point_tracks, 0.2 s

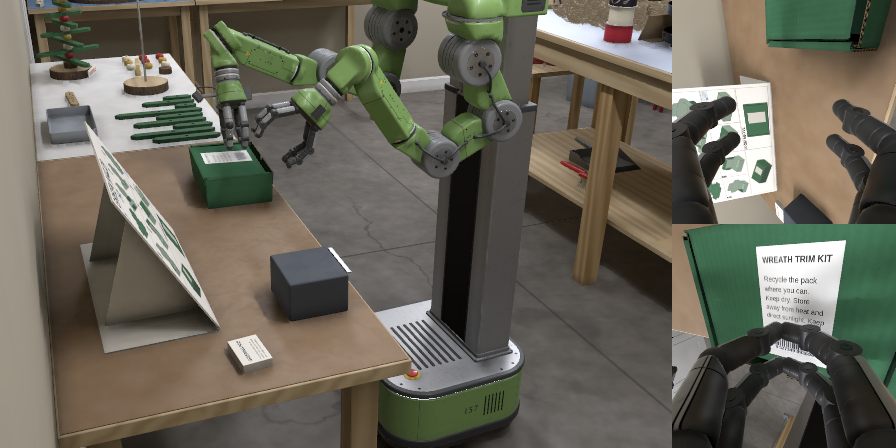R -242 -196 1900, 14 99 1, -30 4 95, 0, tips 19 -6 146, 18 3 146, -18 3 146, -18 -6 147. L -135 -173 1713, -72 69 6, 62 60 50, 84, tips 18 50 147, 18 -50 147, -18 -50 147, -18 50 147. Base. Camera 1574, 1 -91 -42
0: (228.8, 93.7, 1.899)
1: (236.4, 142.0, 1.890)
2: (234.9, 143.1, 1.910)
3: (0.019, -0.006, 0.146)
4: (0.018, 0.003, 0.146)
5: (-0.018, 0.003, 0.146)
6: (-0.018, -0.006, 0.147)
10: (312.5, 105.6, 1.705)
11: (288.7, 159.3, 1.738)
12: (257.3, 128.4, 1.687)
13: (0.018, 0.050, 0.147)
14: (0.018, -0.050, 0.147)
15: (-0.018, -0.050, 0.147)
16: (-0.018, 0.050, 0.147)
base: (0.000, 0.000, 0.000)

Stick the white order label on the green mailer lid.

0: (224.5, 87.6, 1.899)
1: (232.1, 135.9, 1.891)
2: (230.7, 137.1, 1.910)
3: (0.019, 0.023, 0.126)
4: (0.018, -0.037, 0.113)
5: (-0.018, -0.037, 0.113)
6: (-0.018, 0.037, 0.112)
10: (312.6, 105.6, 1.705)
11: (288.9, 159.3, 1.739)
12: (257.4, 128.3, 1.687)
15: (-0.018, -0.051, 0.147)
